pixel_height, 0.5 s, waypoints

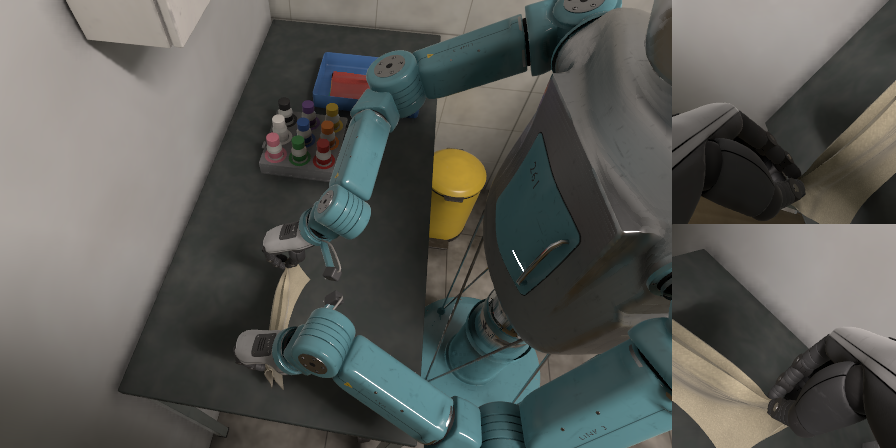R -95 749 386, 1 100 2, -98 1 20, 0, tips 16 48 122, 20 59 125, 5 60 123. L -123 748 198, -2 100 -2, 99 2 -16, 0, tips 17 -41 123, 20 -56 125, 5 -53 124. Base. Camera 885, 0 84 54, 100 0 0

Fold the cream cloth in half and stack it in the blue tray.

R287257158t502513494i500487496m500499500 L264356159t500485494i499513495m500503498
